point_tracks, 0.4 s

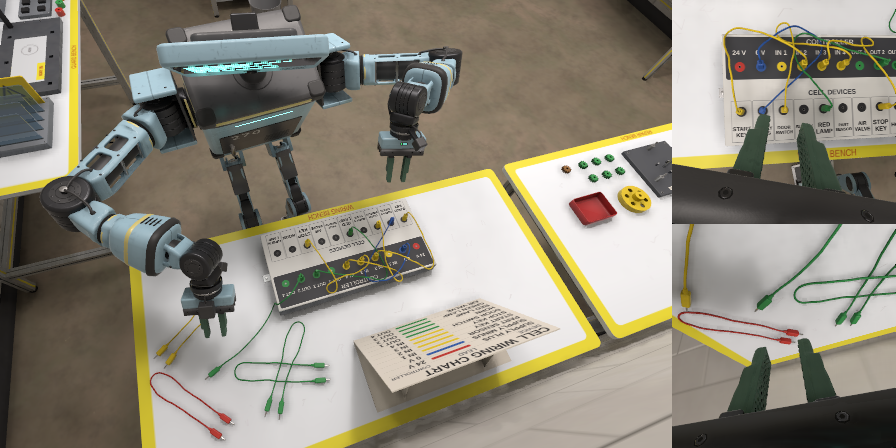R -293 261 863, -1 89 46, 99 -6 13, 28. L 162 -127 956, -3 80 60, -100 3 -9, 28. Base. Camera 1056, 7 -46 -88
0: (207.0, 290.5, 0.808)
1: (204.5, 330.8, 0.860)
2: (224.8, 329.0, 0.866)
10: (401.5, 133.8, 0.884)
11: (386.3, 176.0, 0.954)
12: (403.7, 175.7, 0.959)
base: (0.000, 0.000, 0.000)

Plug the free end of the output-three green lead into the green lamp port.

0: (215.3, 292.1, 0.823)
1: (203.7, 330.7, 0.870)
2: (222.8, 334.4, 0.870)
10: (401.7, 133.3, 0.882)
11: (386.5, 175.7, 0.952)
12: (403.8, 175.4, 0.957)
